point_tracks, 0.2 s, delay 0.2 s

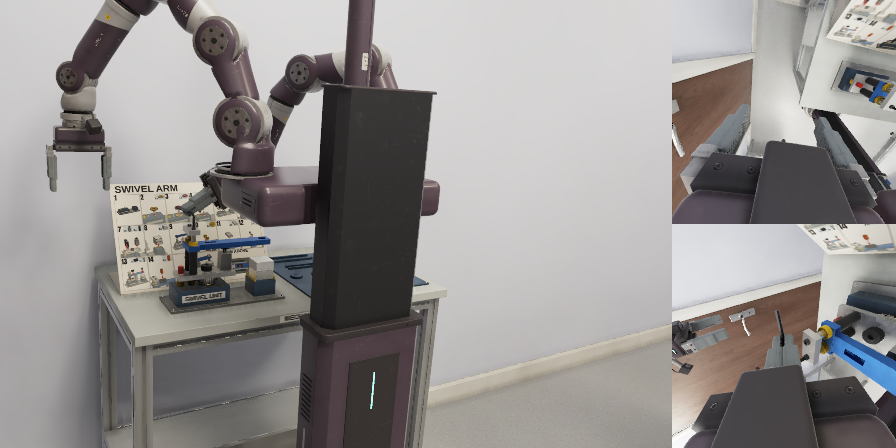R -367 -37 1439, -69 57 -45, 32 80 51, 4. L -549 -84 1242, -7 97 22, 85 -5 52, 94. Base. Camera 551, 7 -97 -23
0: (224.9, 182.5, 1.493)
1: (185.1, 204.3, 1.433)
2: (189.5, 212.2, 1.445)
10: (77.8, 127.2, 1.216)
11: (107.4, 183.1, 1.272)
12: (49.8, 184.2, 1.213)
base: (0.000, 0.000, 0.000)

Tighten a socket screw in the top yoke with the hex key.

0: (230.6, 183.5, 1.483)
1: (188.6, 205.2, 1.437)
2: (192.6, 211.9, 1.447)
10: (77.8, 127.2, 1.215)
11: (107.4, 183.1, 1.271)
12: (49.8, 184.1, 1.212)
